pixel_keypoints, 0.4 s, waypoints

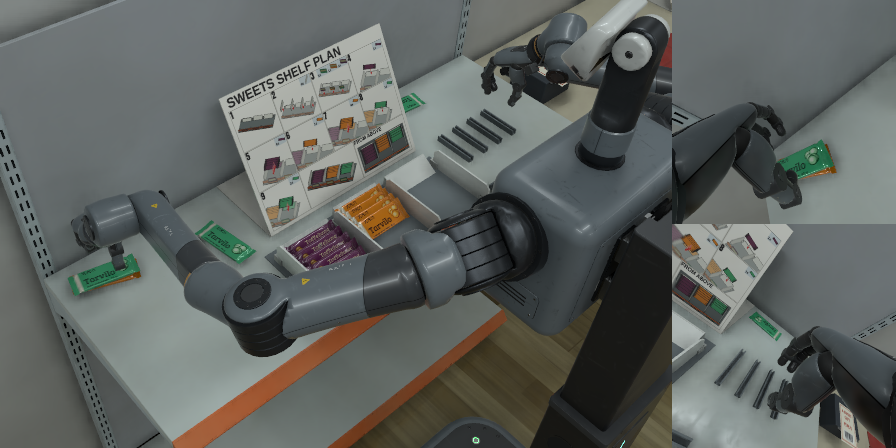R 361 -285 1715, -3 68 73, -66 -56 50, 42, tips 17 17 124, 26 76 125, 6 76 125, -13 40 67. L -427 52 1467, -6 66 75, 62 61 -49, 34, tips 17 -12 112, 27 -81 113, 6 -44 75, -13 -41 67. Base. Camera 1194, 3 -69 -73

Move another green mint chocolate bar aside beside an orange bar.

R674235500675315499651293501t500500500i501500500m500500500r500500499 L250485506269564504257539504t500500500i500501499m500500499r500500499 B500500500
